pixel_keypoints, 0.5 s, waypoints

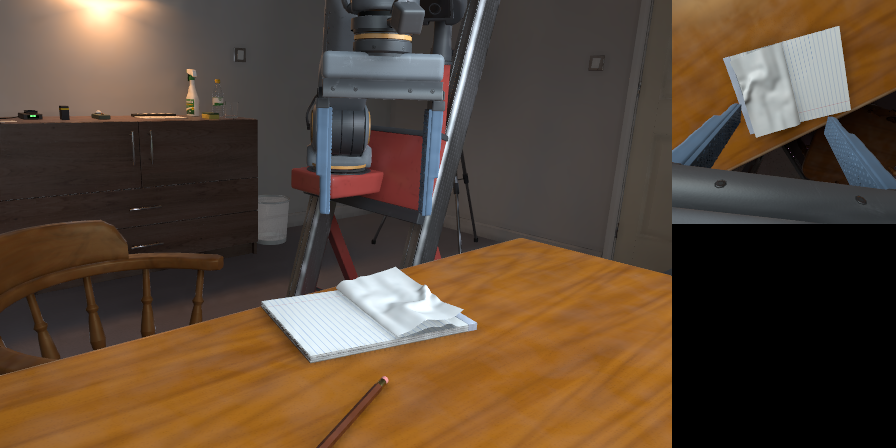R 45 -24 644, -3 97 24, -100 -2 -5, 105. Camera 264, 3 -97 -24

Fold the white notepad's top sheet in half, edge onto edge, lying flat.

R567385587581537539542518626
